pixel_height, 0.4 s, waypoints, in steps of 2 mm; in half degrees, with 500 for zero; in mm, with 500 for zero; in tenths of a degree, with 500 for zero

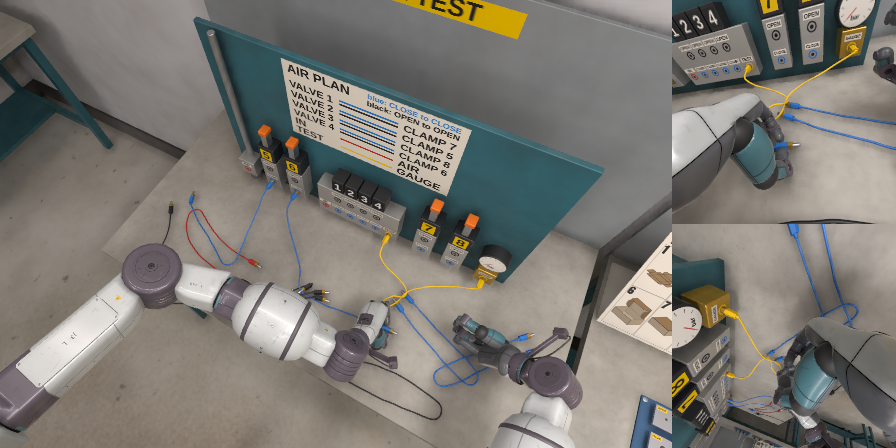R 254 1018 275, -75 4 66, 4 100 -1, 9, tips 24 37 133, 26 79 136, 9 55 93. L 100 1150 286, 32 95 -3, -15 2 -99, 3, tips 24 -43 133, 26 -78 135, 9 -55 93. Base. Camera 1949, -3 88 47, 100 3 0

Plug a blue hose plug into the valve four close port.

R453320466500500500501i500501500m500500500 L384329399500500500497t500496501i500500500m500500500 B500500500
